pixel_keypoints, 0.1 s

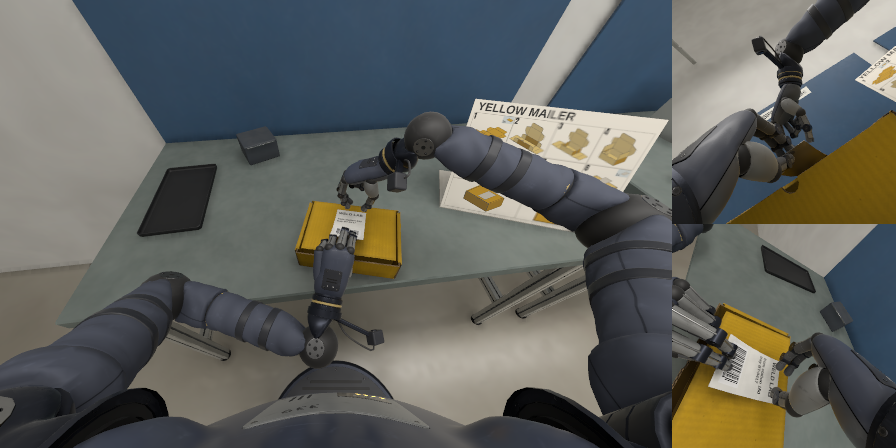R 50 -46 541, 1 62 78, -91 -32 26, 24, tips 15 29 124, 23 67 125, 6 67 125, -10 40 65, -22 39 59. L 25 30 505, 16 -56 82, -12 81 58, 0, tips 16 -43 123, 23 -53 125, 6 -52 125, -10 -43 56, -22 -42 50. Base. Head 0 52. Camera 522, 0 -62 -78

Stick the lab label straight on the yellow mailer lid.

R524409500527473502512467499t500497501i500500501m500501500r500500501l500500501 L503578500t501484493i498509496m499509495r500500500l501501501 B500500500
